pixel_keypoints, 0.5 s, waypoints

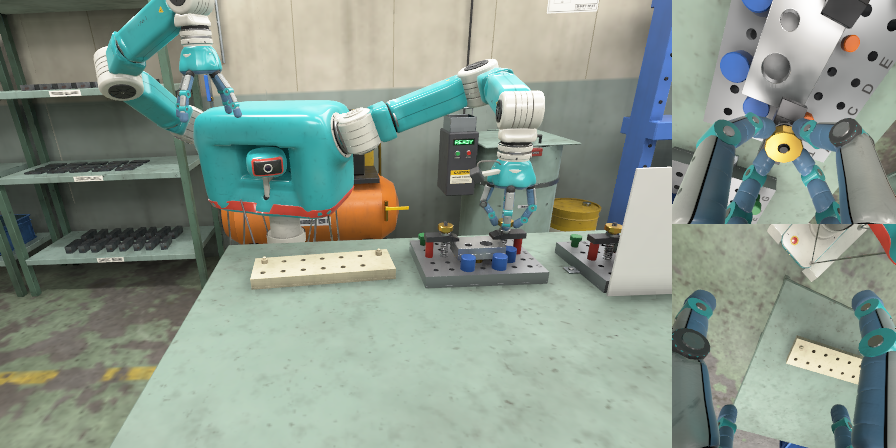R -268 -233 836, 4 93 36, 93 9 -35, 126, tips 0 -73 123, 72 0 123, 0 72 123, -72 0 123. L 340 -6 799, 4 93 36, -93 -10 35, 23, tips 0 18 123, 19 0 123, 0 -18 123, -18 0 123. Base. Camera 395, -4 -93 -36

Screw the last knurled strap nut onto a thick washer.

R362239499 L675407500663492507672499494t500485493i480501490m501520489r519501490 B500500500
